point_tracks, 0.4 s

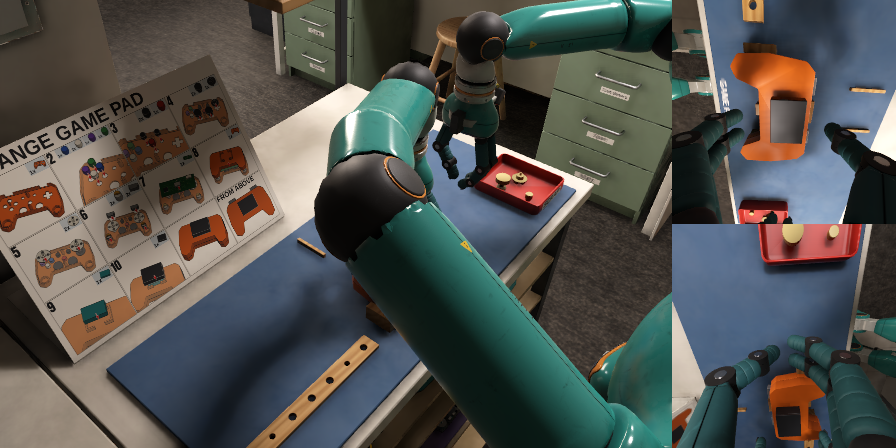R 204 -82 1016, 0 75 66, 75 43 -49, 8, tips 0 -13 145, 12 12 146, -12 12 147. L 90 13 915, 0 75 66, -76 -43 49, 90, tips 0 54 145, 12 -53 146, -12 -53 146. Base. Camera 720, 0 -75 -66
0: (470.0, 109.3, 0.937)
1: (452.5, 169.8, 1.023)
2: (467.0, 176.5, 1.010)
3: (0.000, -0.013, 0.145)
4: (0.012, 0.012, 0.146)
5: (-0.012, 0.012, 0.147)
10: (401.7, 166.3, 0.836)
11: (366.9, 216.5, 0.942)
12: (427.5, 248.7, 0.889)
13: (0.000, 0.054, 0.145)
14: (0.012, -0.053, 0.146)
15: (-0.012, -0.053, 0.146)
base: (0.000, 0.000, 0.000)

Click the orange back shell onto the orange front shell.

0: (469.8, 109.3, 0.937)
1: (452.3, 169.8, 1.023)
2: (466.9, 176.5, 1.009)
4: (0.012, 0.012, 0.147)
10: (372.3, 168.4, 0.784)
11: (338.8, 221.2, 0.890)
12: (401.8, 256.0, 0.836)
13: (0.000, 0.055, 0.145)
